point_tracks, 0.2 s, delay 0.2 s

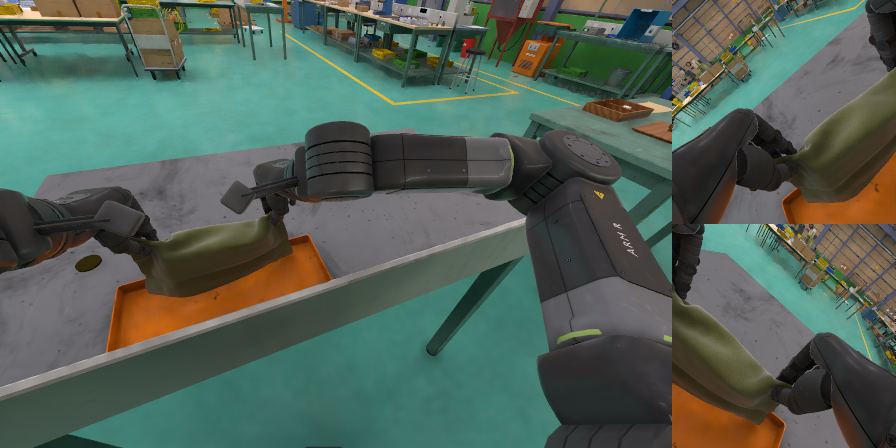R -113 -18 452, -23 59 77, -56 -73 39, 1, tips 14 35 125, 17 52 126, 4 52 126, -13 47 122, -27 49 109. L -289 29 385, -6 55 84, 20 83 -53, 1, tips 17 -37 125, 24 -53 127, 3 -52 125, -13 -47 122, -28 -49 110. Base. Camera 428, 6 -73 -69
0: (274.1, 159.8, 0.359)
1: (273.4, 217.4, 0.448)
2: (267.7, 208.7, 0.456)
3: (0.014, 0.035, 0.125)
4: (0.017, 0.052, 0.126)
5: (0.004, 0.052, 0.126)
6: (-0.013, 0.047, 0.122)
7: (-0.027, 0.049, 0.109)
10: (80.9, 189.5, 0.285)
11: (140.5, 248.2, 0.380)
12: (143.3, 236.1, 0.391)
13: (0.017, -0.037, 0.125)
14: (0.024, -0.053, 0.127)
15: (0.003, -0.052, 0.125)
16: (-0.013, -0.047, 0.122)
17: (-0.028, -0.049, 0.110)
base: (0.000, 0.000, 0.000)

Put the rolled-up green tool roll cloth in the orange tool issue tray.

0: (277.8, 181.9, 0.378)
1: (275.9, 232.4, 0.467)
2: (270.8, 224.3, 0.475)
3: (0.018, 0.062, 0.115)
4: (0.020, 0.037, 0.120)
5: (0.005, 0.044, 0.123)
10: (97.9, 218.1, 0.304)
11: (150.5, 266.2, 0.400)
12: (152.7, 254.7, 0.410)
13: (0.018, -0.061, 0.115)
14: (0.020, -0.038, 0.120)
15: (0.004, -0.045, 0.122)
16: (-0.013, -0.046, 0.122)
17: (-0.028, -0.050, 0.110)
